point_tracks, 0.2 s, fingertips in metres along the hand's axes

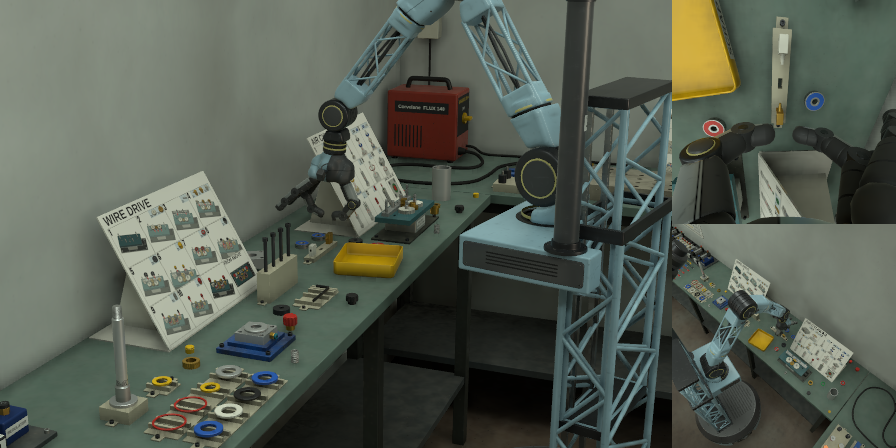R -22 -18 2612, -10 94 32, -92 -21 33, 21, tips 0 -23 157, 30 124 157, 0 21 160, -30 125 157. Base. Camera 809, -1 -96 -28
0: (331.1, 172.1, 2.573)
1: (333.8, 217.8, 2.605)
2: (319.5, 214.6, 2.619)
3 thumb: (0.000, -0.023, 0.157)
4 index: (0.030, 0.124, 0.157)
5 middle: (0.000, 0.021, 0.160)
6 ring: (-0.030, 0.125, 0.157)
base: (0.000, 0.000, 0.000)

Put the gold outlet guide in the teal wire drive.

0: (331.8, 175.3, 2.575)
1: (334.3, 220.8, 2.608)
2: (319.8, 217.5, 2.621)
3 thumb: (0.000, -0.023, 0.158)
4 index: (0.030, 0.123, 0.158)
6 ring: (-0.030, 0.124, 0.158)
